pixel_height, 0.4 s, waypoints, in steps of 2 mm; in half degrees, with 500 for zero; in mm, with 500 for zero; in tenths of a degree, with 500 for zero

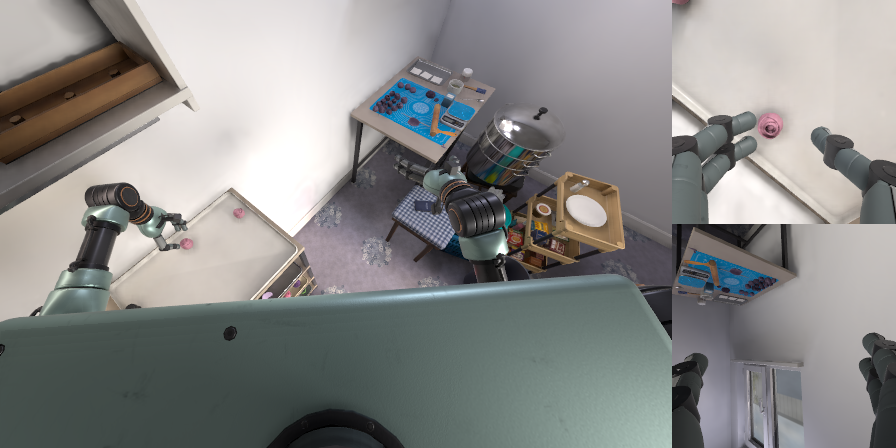R 237 459 404, -7 42 90, -100 0 -7, 126, tips 0 -75 146, 12 74 147, -12 74 147. L -519 681 284, 0 100 0, 7 0 -100, 46, tips 0 32 145, 12 -31 146, -12 -31 146. Base. Camera 1658, 0 90 44, 100 0 0

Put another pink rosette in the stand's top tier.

R425161599500500500500t500500500i500500500m500500500 L172234474500498501501t500501500m500499500 B500500500
